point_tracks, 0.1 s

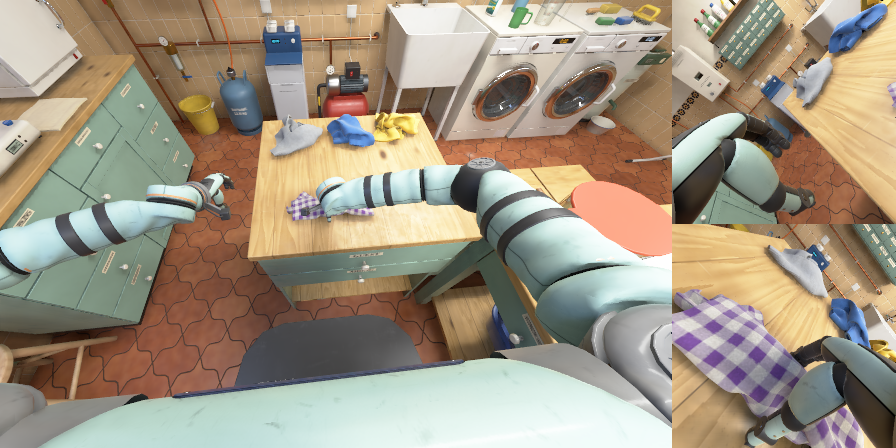R -26 -52 726, -1 53 85, -10 -84 53, 78, tips 12 -4 105, 18 87 105, 3 87 105. L -296 -75 613, -1 30 95, 2 95 -30, 50, tips 13 -8 104, 18 -70 105, 3 -71 105. Base. Head -6 54. Camera 1424, 1 -53 -85
0: (325.9, 181.5, 0.624)
1: (328.3, 219.7, 0.700)
2: (325.7, 195.3, 0.752)
3: (0.012, -0.004, 0.105)
4: (0.018, 0.087, 0.105)
5: (0.003, 0.087, 0.105)
10: (202.7, 173.4, 0.499)
11: (225.3, 207.6, 0.603)
12: (228.6, 184.2, 0.624)
13: (0.013, -0.008, 0.104)
14: (0.018, -0.070, 0.105)
15: (0.003, -0.071, 0.105)
base: (0.000, 0.000, 0.000)
head: (-0.100, 0.949)

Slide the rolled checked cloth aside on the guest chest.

0: (325.9, 181.5, 0.625)
1: (328.2, 218.7, 0.702)
2: (325.8, 196.1, 0.750)
3: (0.012, -0.002, 0.104)
4: (0.018, 0.084, 0.105)
5: (0.003, 0.083, 0.105)
10: (202.8, 173.4, 0.499)
11: (225.4, 207.5, 0.603)
12: (228.7, 184.2, 0.624)
15: (0.003, -0.070, 0.105)
